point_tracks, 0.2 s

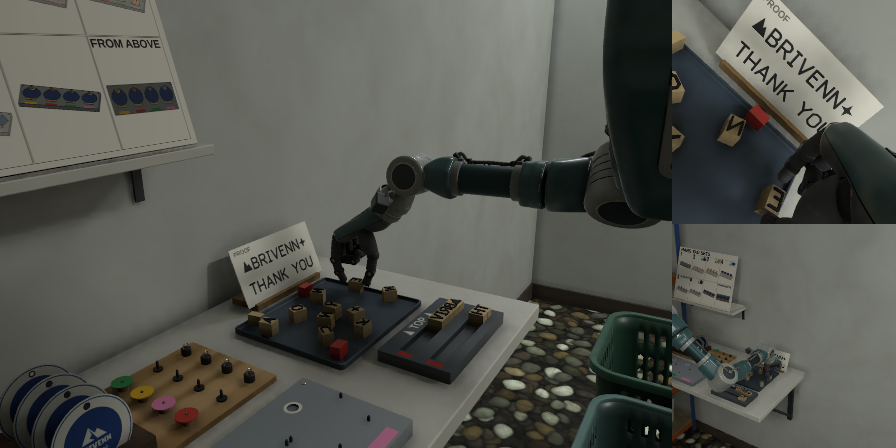R 34 97 996, 3 96 29, -90 -10 43, 18, tips 15 23 125, 15 70 126, 7 43 74, -10 40 66, -21 39 60. Base. Camera 412, -3 -96 -29
0: (352.2, 213.1, 0.961)
1: (363.1, 277.6, 0.987)
2: (344.1, 274.6, 1.004)
3: (0.015, 0.023, 0.125)
4: (0.015, 0.070, 0.126)
5: (0.007, 0.043, 0.074)
6: (-0.010, 0.040, 0.066)
7: (-0.021, 0.039, 0.060)
base: (0.000, 0.000, 0.000)

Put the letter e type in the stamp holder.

0: (352.0, 213.8, 0.962)
1: (362.8, 278.2, 0.988)
2: (343.8, 275.1, 1.005)
3: (0.015, 0.024, 0.125)
5: (0.006, 0.043, 0.074)
7: (-0.021, 0.040, 0.059)
